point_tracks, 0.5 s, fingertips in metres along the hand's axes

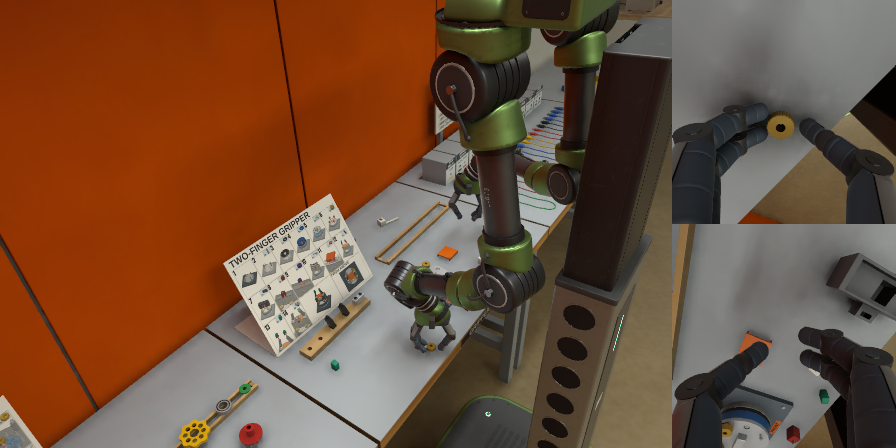R 426 -30 1693, 10 82 56, 98 1 -19, 27, tips 0 -23 146, 12 21 146, -12 22 146. L 257 323 1389, 10 83 55, 98 1 -20, 28, tips 0 23 145, 12 -22 146, -12 -22 146. Base. Camera 1883, -10 -82 -56
0: (467.6, 181.8, 1.626)
1: (458.5, 213.7, 1.698)
2: (473.4, 213.9, 1.689)
3 thumb: (0.000, -0.023, 0.146)
4 index: (0.012, 0.021, 0.146)
5 middle: (-0.012, 0.022, 0.146)
10: (431.2, 311.1, 1.323)
11: (440.4, 344.5, 1.384)
12: (422.2, 343.5, 1.394)
13 thumb: (0.000, 0.023, 0.145)
14 index: (0.012, -0.022, 0.146)
15 middle: (-0.012, -0.022, 0.146)
base: (0.000, 0.000, 0.000)

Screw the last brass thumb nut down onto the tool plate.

0: (467.5, 181.8, 1.626)
1: (458.4, 213.8, 1.698)
2: (473.3, 213.9, 1.689)
3 thumb: (0.000, -0.022, 0.146)
4 index: (0.012, 0.021, 0.147)
5 middle: (-0.012, 0.021, 0.146)
10: (431.2, 311.5, 1.323)
11: (437.2, 344.7, 1.387)
12: (425.0, 344.0, 1.393)
13 thumb: (0.000, 0.014, 0.145)
14 index: (0.012, -0.014, 0.146)
15 middle: (-0.012, -0.014, 0.146)
